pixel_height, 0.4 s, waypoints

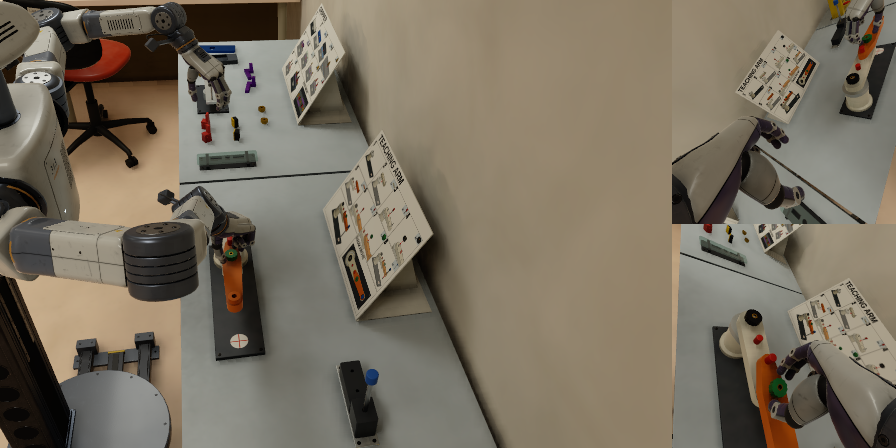R -182 941 981, 0 100 -1, 52 1 86, 36, tips 15 21 124, 24 72 125, 6 72 125, -10 40 65, -21 39 59. L -292 813 1418, 0 100 0, -91 0 40, 65, tips 15 -7 125, 24 -87 126, 7 -87 126, -10 -41 66, -22 -39 60. Base. Camera 1119, 4 65 76, 100 -6 0

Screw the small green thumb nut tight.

R230250179501461500500t500500500i500500500m500500500r500500501l500500500 L207100305500500500499t500500500i500500500m500499500r500500500l500500500 B500500500
